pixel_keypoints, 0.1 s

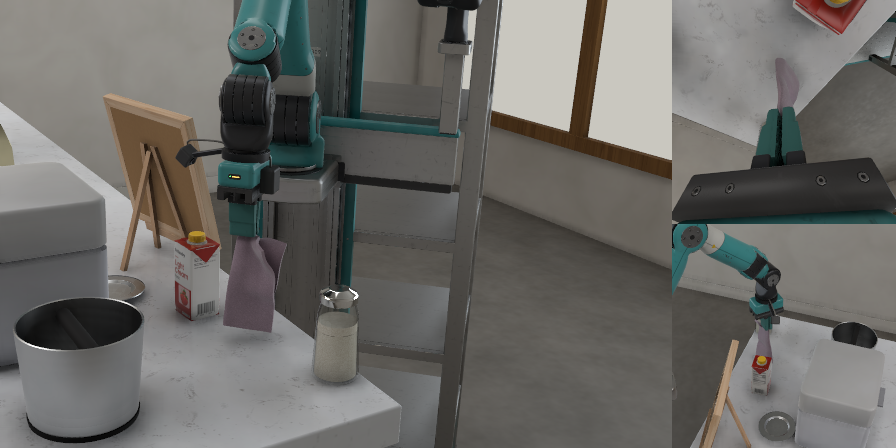R -136 4 1290, -5 96 29, 22 -27 94, 3. Camera 1524, 5 -95 -32

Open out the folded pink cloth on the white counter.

R424372531420488534423483531
